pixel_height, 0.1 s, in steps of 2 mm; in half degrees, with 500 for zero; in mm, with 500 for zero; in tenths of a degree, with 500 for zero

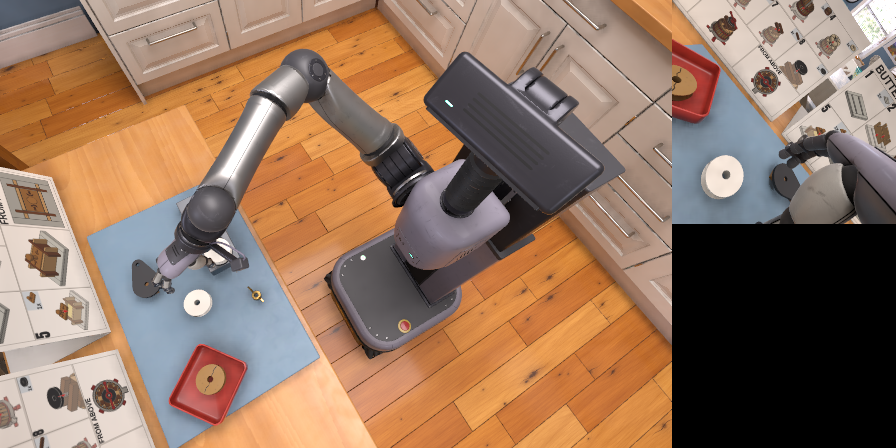R -237 712 182, 0 100 1, -86 1 -51, 72, tips 13 -3 104, 20 81 105, 6 82 105, -8 34 55. Base. Camera 1640, 5 92 38, 100 -6 0

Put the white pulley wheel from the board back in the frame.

R188293444499501500501t500500500m500499500r500500500 B500500500
